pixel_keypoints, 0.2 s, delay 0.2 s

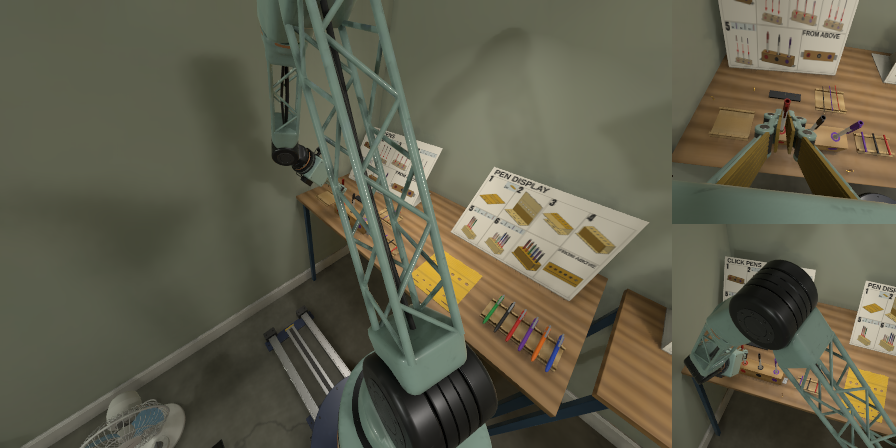R 19 -153 975, 52 26 81, 63 52 -57, 8. Camera 684, 0 -74 -67

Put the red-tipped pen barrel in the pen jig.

R488437518502452512504454520
